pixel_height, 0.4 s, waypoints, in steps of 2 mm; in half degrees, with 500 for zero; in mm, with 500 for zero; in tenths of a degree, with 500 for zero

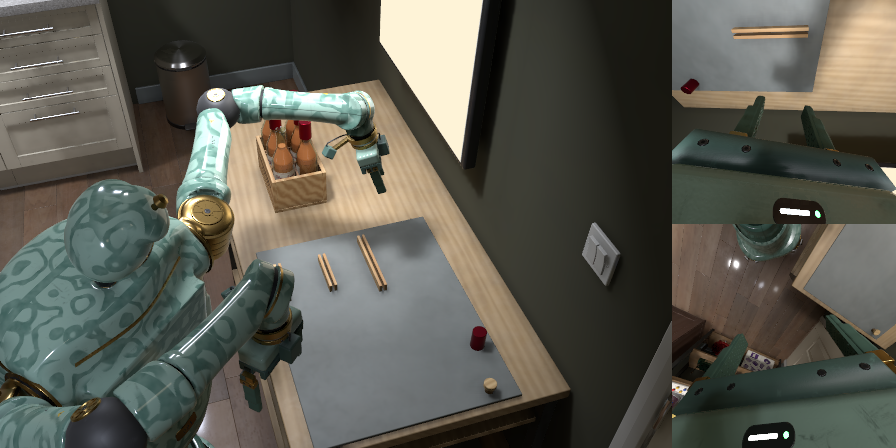R -109 980 666, 0 100 0, 48 0 88, 110. L 89 1096 1286, 31 95 1, -3 0 100, 52. Base. Camera 2161, -1 69 72, 100 1 0

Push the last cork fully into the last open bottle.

R275374590 L410228512499500504494 B500500500
